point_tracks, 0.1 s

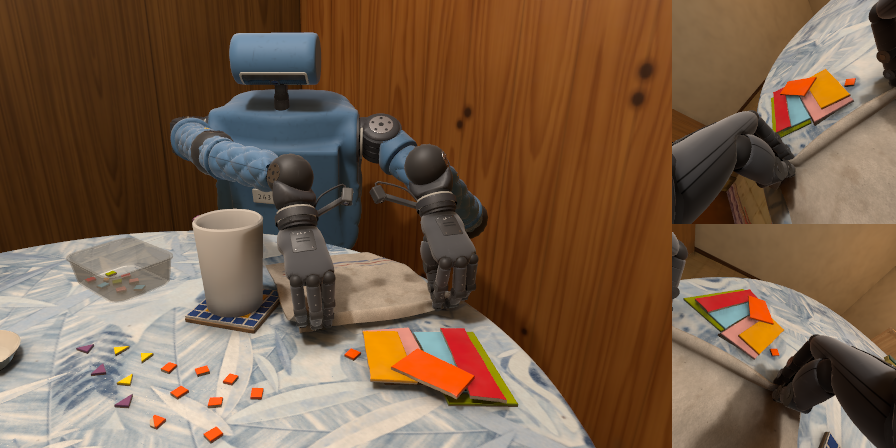R -21 138 683, 7 95 32, 18 30 -94, 0, tips 17 35 124, 24 51 125, 6 52 125, -13 48 121. L 166 119 733, 0 94 33, -28 -31 91, 0, tips 17 -36 124, 24 -52 126, 6 -52 125, -13 -48 121. Camera 1140, 0 -94 -33
0: (313.6, 240.6, 0.645)
1: (319.8, 312.7, 0.692)
2: (321.8, 319.3, 0.673)
3: (0.017, 0.035, 0.124)
4: (0.024, 0.051, 0.125)
5: (0.006, 0.052, 0.125)
6: (-0.013, 0.048, 0.121)
10: (444.2, 227.0, 0.694)
11: (435.7, 294.9, 0.742)
12: (441.8, 300.7, 0.724)
13: (0.017, -0.036, 0.124)
14: (0.024, -0.052, 0.126)
15: (0.006, -0.052, 0.125)
16: (-0.013, -0.048, 0.121)

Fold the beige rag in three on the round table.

0: (313.3, 225.6, 0.638)
1: (319.6, 299.6, 0.685)
2: (321.8, 305.9, 0.666)
3: (0.022, 0.072, 0.106)
4: (0.022, 0.029, 0.114)
5: (0.006, 0.040, 0.119)
10: (445.1, 212.0, 0.688)
11: (436.6, 281.8, 0.735)
12: (442.8, 287.2, 0.717)
13: (0.022, -0.074, 0.106)
14: (0.022, -0.030, 0.115)
15: (0.006, -0.042, 0.119)
